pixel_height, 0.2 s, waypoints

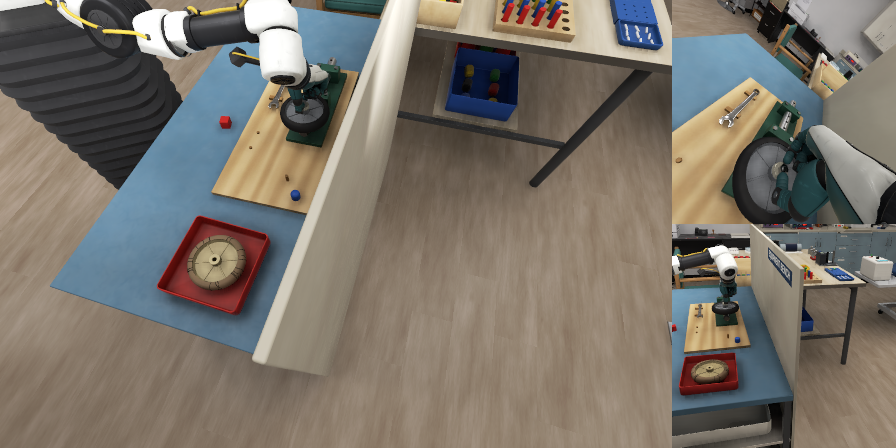R -87 537 601, 0 100 0, 28 0 96, 5, tips 17 33 106, 18 61 108, 7 44 74, -10 41 66, -21 39 60. Base. Camera 647, -2 89 45, 100 2 0

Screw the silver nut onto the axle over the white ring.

R304104110500504499496t500503500i500495500m500500500r500500500l500501500 B500500500
